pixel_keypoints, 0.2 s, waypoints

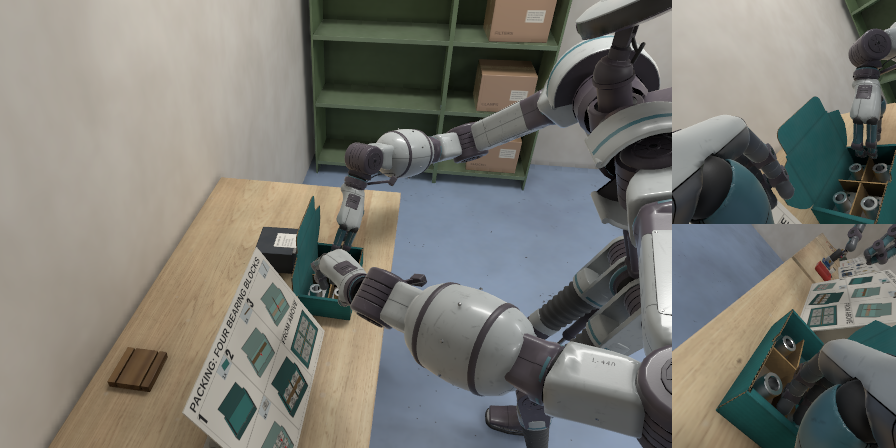R 19 57 1480, -25 73 63, -21 60 -77, 50, tips 21 23 153, 30 93 154, 6 94 154. L 1 142 1110, -13 51 85, 55 75 -37, 29, tips 22 -33 153, 30 -83 154, 6 -83 154. Base. Camera 1018, -1 -79 -61

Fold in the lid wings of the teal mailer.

R520471517511509513507527518t500500500i500500500m500500500 L508561499507612499493581500t500500500m500501500 B501500500
